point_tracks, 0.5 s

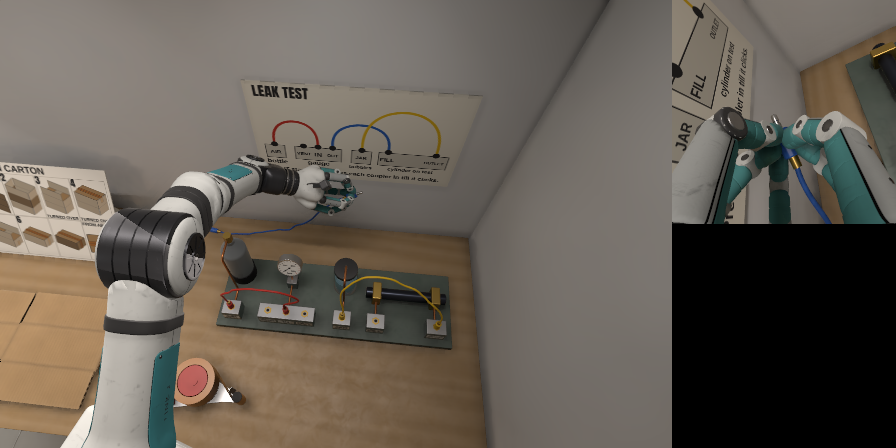R 34 -74 965, 87 13 48, -47 52 71, 14, tips 0 -13 142, 10 -3 140, 13 10 143, -13 10 143, -9 -3 140. Base. Camera 1069, 0 -53 -85
0: (304.9, 184.7, 0.907)
1: (352.0, 189.4, 0.953)
2: (345.1, 197.4, 0.977)
3: (0.000, -0.013, 0.142)
4: (0.010, -0.003, 0.140)
5: (0.013, 0.010, 0.143)
6: (-0.013, 0.010, 0.143)
7: (-0.009, -0.003, 0.140)
base: (0.000, 0.000, 0.000)

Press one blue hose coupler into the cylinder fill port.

0: (299.0, 176.1, 0.869)
1: (348.4, 177.9, 0.912)
2: (344.9, 183.4, 0.928)
3: (0.000, -0.011, 0.141)
4: (0.006, -0.002, 0.138)
5: (0.004, 0.005, 0.138)
6: (-0.003, 0.005, 0.138)
7: (-0.007, -0.003, 0.139)
